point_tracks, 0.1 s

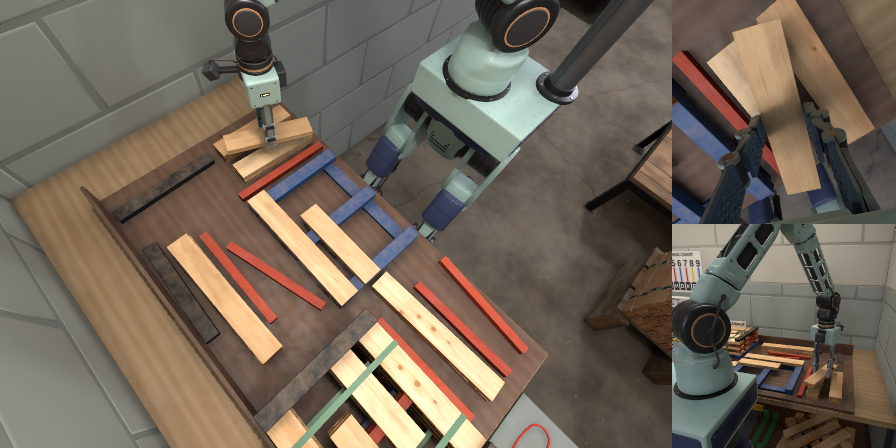R -157 -212 772, -7 41 91, -35 -86 36, 44. Base. Camera 1535, 8 -42 -91
0: (259.0, 88.6, 0.663)
1: (269.8, 140.3, 0.760)
2: (262.0, 118.7, 0.783)
base: (0.000, 0.000, 0.000)

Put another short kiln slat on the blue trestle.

0: (268.5, 95.6, 0.656)
1: (275.6, 145.6, 0.754)
2: (272.5, 126.2, 0.776)
